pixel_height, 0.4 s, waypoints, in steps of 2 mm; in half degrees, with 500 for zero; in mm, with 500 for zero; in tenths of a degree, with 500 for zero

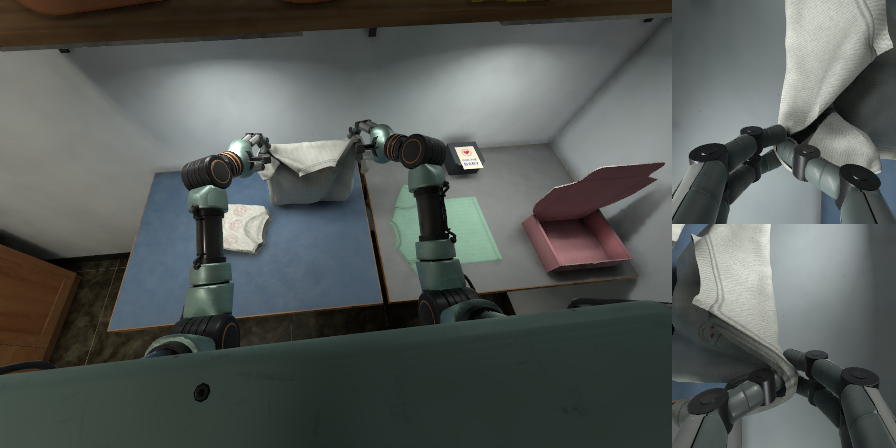R 51 509 551, -54 47 70, -5 -84 53, 0, tips 0 -2 141, 12 6 145, -12 8 145. L -199 533 536, 25 51 82, 5 84 -54, 0, tips 0 3 142, 12 -6 145, -12 -7 145. Base. Camera 1630, 0 87 49, 100 0 0

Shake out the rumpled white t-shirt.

R355163539486501498500t500515491i500486493m500484493 L266171529486499499500t500484491i500514493m500516492 B500500500
